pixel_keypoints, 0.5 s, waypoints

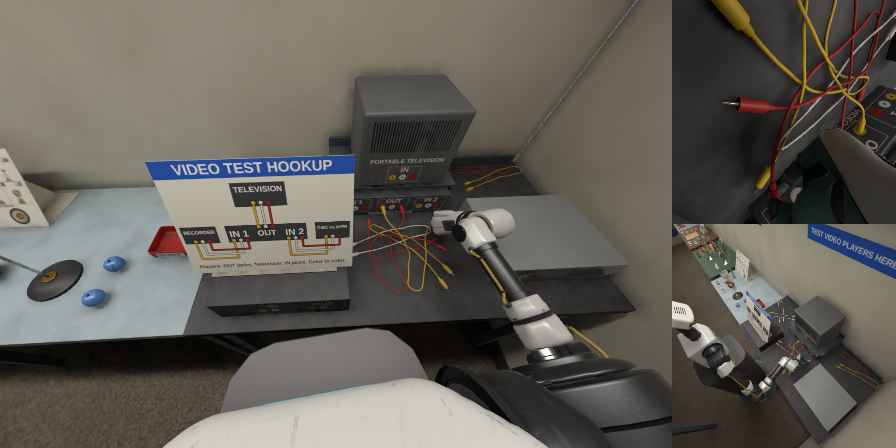R 373 -15 773, 37 -30 88, -85 26 45, 0, tips 16 36 124, 16 57 126, 6 45 62, -10 43 56, -22 42 51. Base. Head -9 52. Camera 661, 0 -60 -80

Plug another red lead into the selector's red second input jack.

R607502533606483531600486530t500508498i501490497m500500501r500499501l501500501 B500500500
